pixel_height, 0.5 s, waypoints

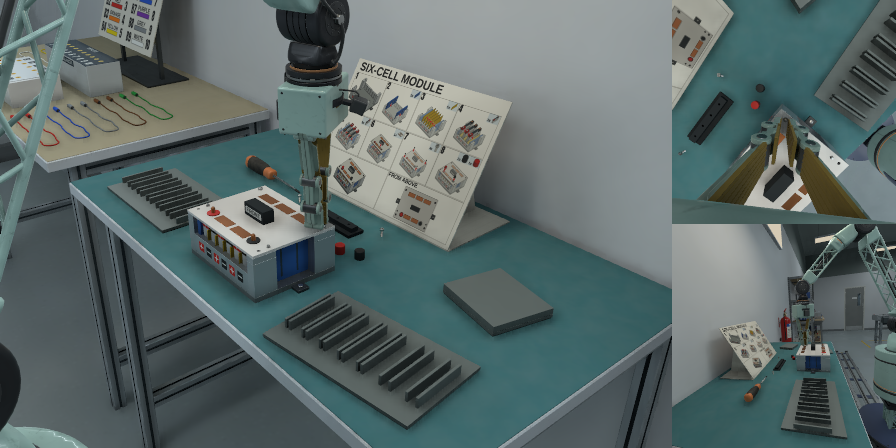R -33 553 1097, 0 100 0, -32 0 -95, 11. Camera 668, 0 46 89, 100 0 0

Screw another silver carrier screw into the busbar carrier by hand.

R340188142500447500518
